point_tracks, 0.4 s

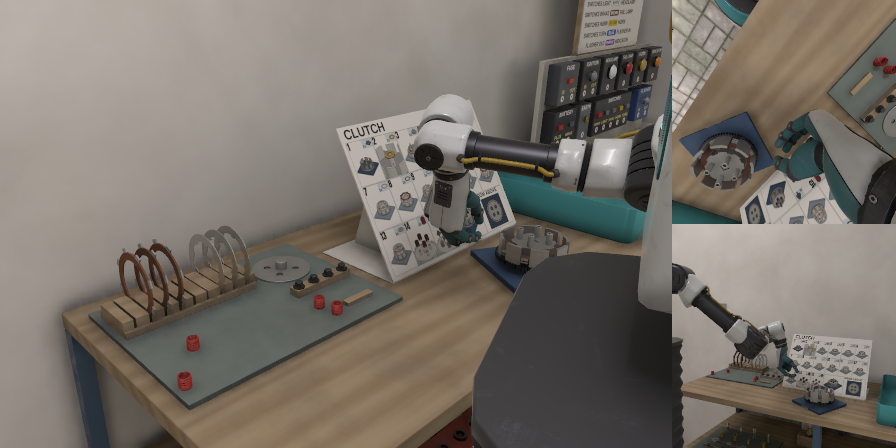R 245 4 1058, 56 30 77, -43 90 -3, 11, tips 15 34 124, 24 60 125, 6 60 125, -10 40 66, -21 39 60. Base. Camera 512, -1 -93 -37
0: (445.3, 202.7, 0.965)
1: (477.8, 217.2, 1.058)
2: (470.4, 232.8, 1.057)
3: (0.015, 0.034, 0.124)
4: (0.024, 0.060, 0.125)
5: (0.006, 0.060, 0.125)
6: (-0.010, 0.040, 0.066)
7: (-0.021, 0.039, 0.060)
base: (0.000, 0.000, 0.000)

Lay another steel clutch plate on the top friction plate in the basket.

0: (397.0, 199.6, 0.927)
1: (412.7, 224.6, 1.035)
2: (402.2, 238.3, 1.029)
6: (-0.010, 0.040, 0.065)
